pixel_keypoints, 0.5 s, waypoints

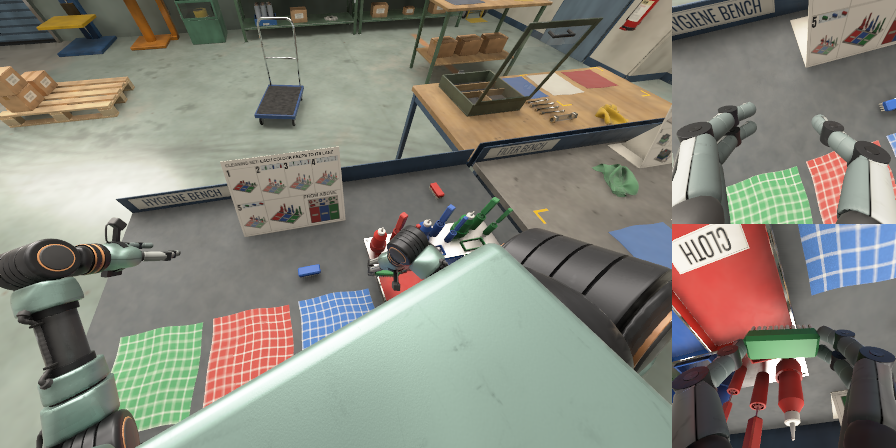R 164 151 726, 0 44 90, -100 -2 1, 75, tips 0 -49 145, 12 44 147, -12 43 146. L -470 74 599, 7 4 100, 99 11 -7, 61, tips 0 40 145, 12 -38 146, -12 -39 146. Base. Head -28 56. Camera 788, 0 -56 -83

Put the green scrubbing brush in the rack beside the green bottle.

R558552499561568499537567499t500513499i500491500m500488499 L276547500340543499308537500t500500500i500500500m500500500 B485462511 E501500
